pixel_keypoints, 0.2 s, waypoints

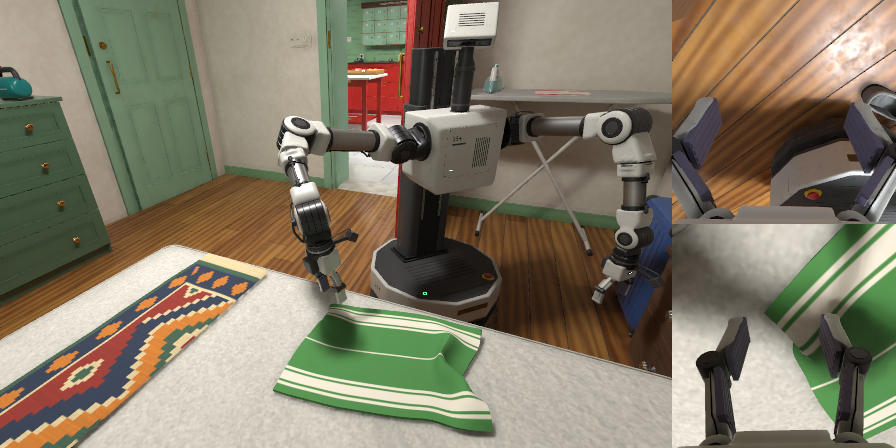R -8 171 873, 21 85 49, 62 27 -74, 58. L 855 231 1083, 3 89 45, -94 18 -28, 96. Camera 1122, -3 -89 -45

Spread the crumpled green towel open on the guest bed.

R488556512488602511506623513 L783560500756615500783602500
